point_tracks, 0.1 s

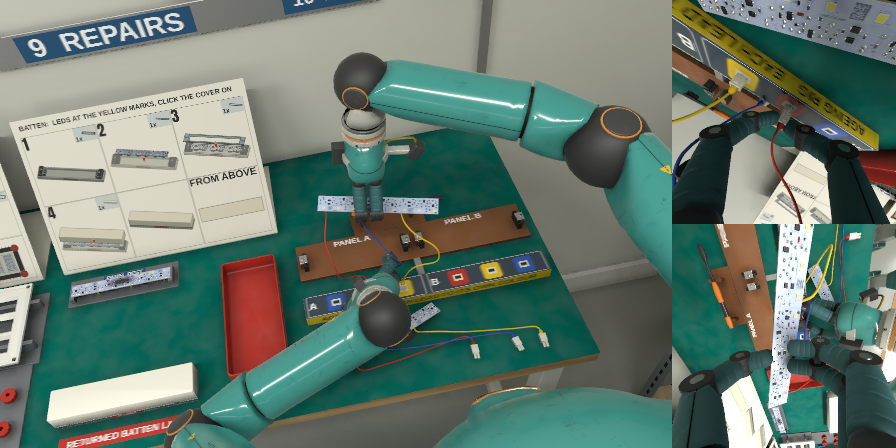R 48 -27 939, 6 64 76, 5 76 -64, 13, tips 0 -20 130, 12 11 129, -12 10 131. L 51 106 1034, -5 -8 100, -75 66 1, 25, tips 0 7 143, 12 -13 142, -12 -57 147. Base. Camera 910, -10 -64 -76
0: (363.6, 148.4, 0.847)
1: (364.9, 197.7, 0.950)
2: (366.7, 213.6, 0.928)
3: (0.000, -0.020, 0.130)
4: (0.012, 0.011, 0.129)
5: (-0.012, 0.010, 0.131)
10: (373.1, 299.9, 0.915)
11: (355.2, 294.3, 1.034)
12: (375.2, 276.7, 1.034)
13: (0.000, 0.007, 0.143)
14: (0.012, -0.013, 0.142)
15: (-0.012, -0.057, 0.147)
base: (0.000, 0.000, 0.000)

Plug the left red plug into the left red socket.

0: (363.8, 148.7, 0.847)
1: (365.4, 200.9, 0.946)
2: (366.5, 210.8, 0.932)
3: (0.000, -0.015, 0.128)
4: (0.012, 0.012, 0.129)
5: (-0.012, 0.005, 0.129)
10: (373.0, 298.3, 0.909)
11: (358.4, 289.9, 1.029)
12: (371.8, 278.1, 1.029)
13: (0.000, 0.002, 0.139)
14: (0.012, -0.004, 0.138)
